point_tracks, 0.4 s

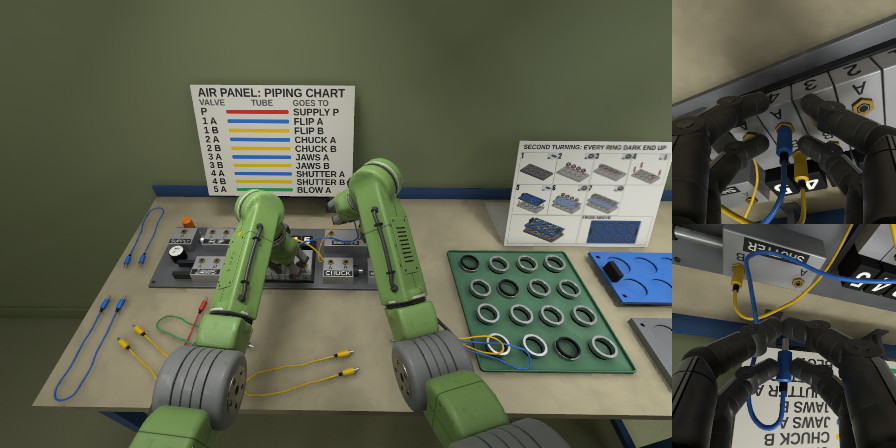R 24 -28 822, -18 16 97, -95 22 -22, 0, tips 19 -7 146, 18 5 146, -18 11 146, -18 -12 147. L -122 110 838, 10 53 84, -91 -30 29, 22, tips 18 19 147, 18 -19 146, -18 -20 146, -18 19 146. Base. Head 0 46. Camera 744, 0 -70 -72
0: (356.3, 200.9, 0.706)
1: (348.3, 211.0, 0.824)
2: (340.7, 212.7, 0.820)
3: (0.019, -0.007, 0.146)
4: (0.018, 0.005, 0.146)
5: (-0.018, 0.011, 0.146)
6: (-0.018, -0.012, 0.147)
10: (275.6, 243.3, 0.737)
11: (280.2, 263.1, 0.844)
12: (294.4, 268.7, 0.832)
13: (0.018, 0.019, 0.147)
14: (0.018, -0.019, 0.146)
15: (-0.018, -0.020, 0.146)
16: (-0.018, 0.019, 0.146)
base: (0.000, 0.000, 0.000)
head: (0.000, 0.798)

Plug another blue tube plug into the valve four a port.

0: (353.3, 197.8, 0.718)
1: (346.2, 208.9, 0.837)
2: (338.7, 210.5, 0.833)
3: (0.019, -0.005, 0.145)
4: (0.018, 0.001, 0.144)
5: (-0.018, 0.006, 0.145)
6: (-0.018, -0.006, 0.145)
10: (271.5, 243.7, 0.719)
11: (276.7, 263.3, 0.827)
12: (291.2, 269.1, 0.815)
14: (0.018, -0.020, 0.147)
15: (-0.018, -0.020, 0.147)
